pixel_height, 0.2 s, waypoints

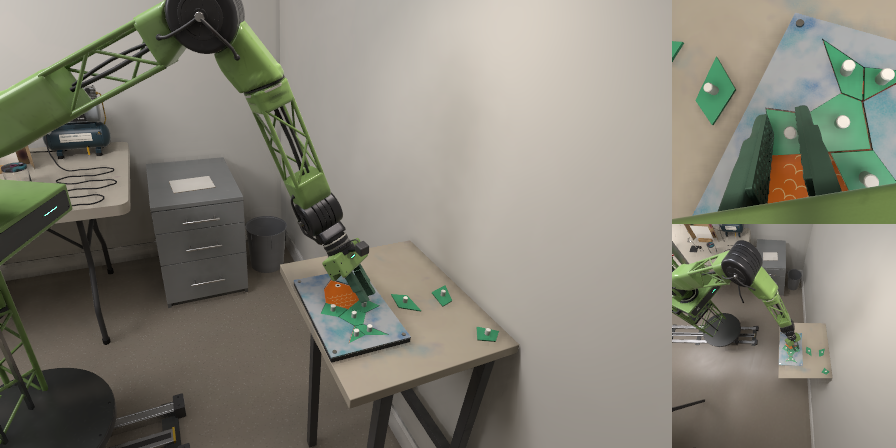R 117 654 803, 55 77 -33, -52 1 -85, 22. Base. Camera 695, 3 49 87, 100 -6 0

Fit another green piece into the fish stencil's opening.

R372293055501491504500 B500500500
